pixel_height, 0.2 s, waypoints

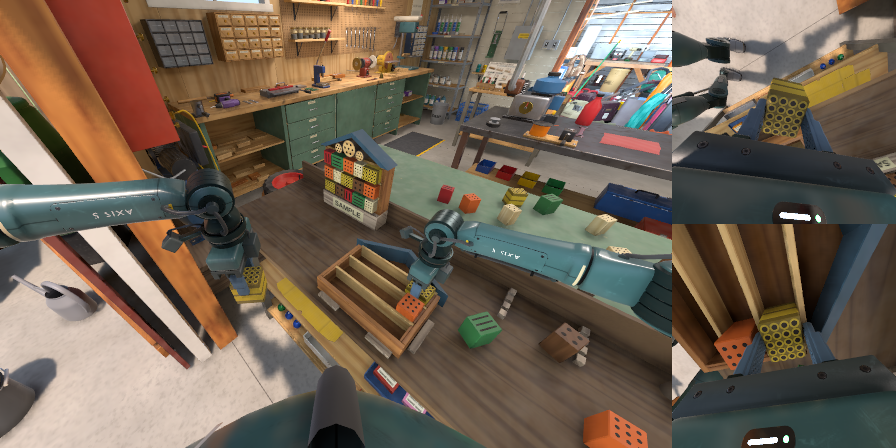R 218 519 359, 0 100 0, 70 0 71, 52. L -187 401 304, 1 100 2, -8 -1 100, 47. Base. Head 0 40. Camera 586, 0 64 77, 100 0 0

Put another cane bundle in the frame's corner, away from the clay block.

R421284083500500500500 L266270182501520500490 B500500500
